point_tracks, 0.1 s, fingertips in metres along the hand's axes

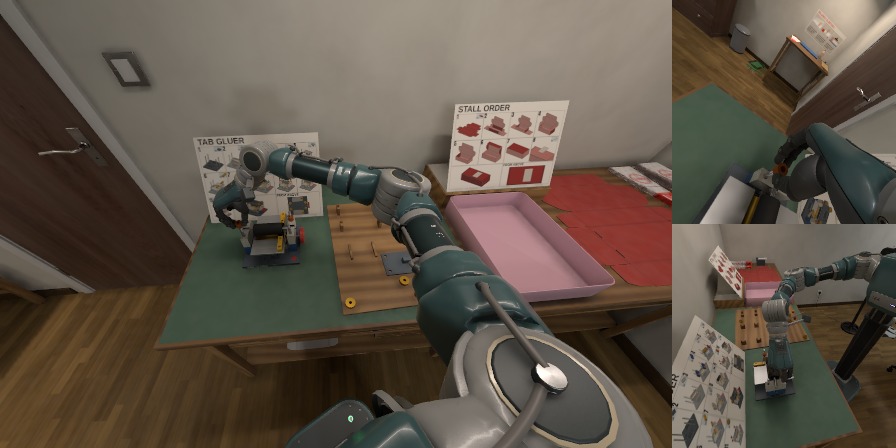R -279 -3 636, -3 68 73, -100 4 -8, 11, tips 15 32 125, 23 58 125, 6 60 125, -10 43 56, -22 42 51. Base. Head -30 47. Camera 620, 0 -68 -73
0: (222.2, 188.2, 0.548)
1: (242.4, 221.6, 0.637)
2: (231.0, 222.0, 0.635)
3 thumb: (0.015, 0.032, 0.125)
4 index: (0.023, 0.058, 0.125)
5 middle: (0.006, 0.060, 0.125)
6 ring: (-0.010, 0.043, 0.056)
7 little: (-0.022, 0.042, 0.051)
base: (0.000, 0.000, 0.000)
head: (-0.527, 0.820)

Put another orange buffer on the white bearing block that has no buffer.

0: (222.8, 189.1, 0.550)
1: (240.6, 222.4, 0.638)
2: (233.4, 222.7, 0.637)
3 thumb: (0.014, 0.037, 0.124)
4 index: (0.023, 0.058, 0.124)
5 middle: (0.006, 0.054, 0.122)
6 ring: (-0.010, 0.042, 0.058)
7 little: (-0.021, 0.041, 0.053)
